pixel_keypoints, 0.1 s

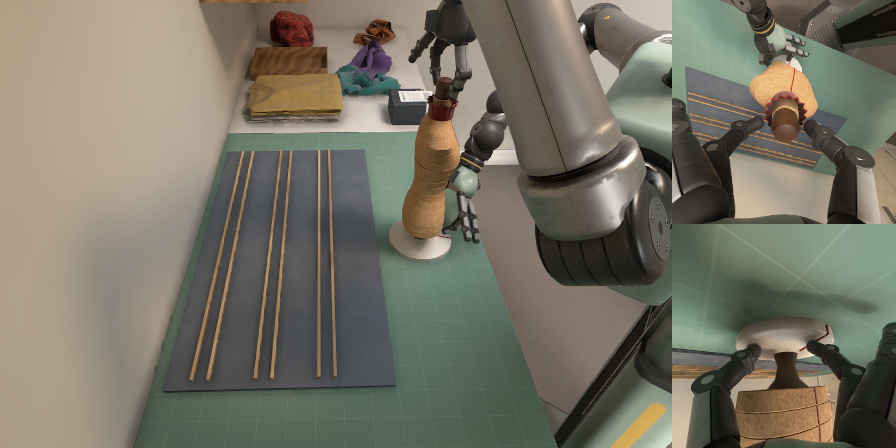R 244 -7 1117, -47 86 22, 65 50 -57, 52, tips 0 -36 145, 23 103 129, 0 34 147, -23 101 131. L 202 -259 845, 0 74 67, 27 64 -72, 46, tips 0 33 144, 23 -103 129, 0 -31 146, -23 -103 129. Base. Camera 1575, 0 -74 -67

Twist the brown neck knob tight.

R623432502586484504610508500t500499500i500500500m500502500r500502498 L619190500614302503601280498t500500500i500500500m500501500r500499499 B500500500
